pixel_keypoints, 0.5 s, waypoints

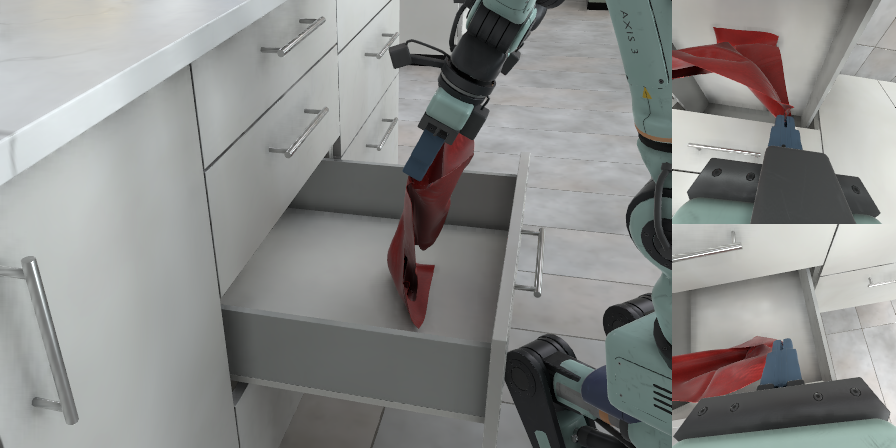R 198 -220 1218, -51 64 58, 28 -51 81, 2. L 108 -77 978, -38 73 57, -32 48 -82, 2. Camera 1075, -3 -88 -48

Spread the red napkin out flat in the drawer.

R684141465630225469632220465 L644193412595326417598319414
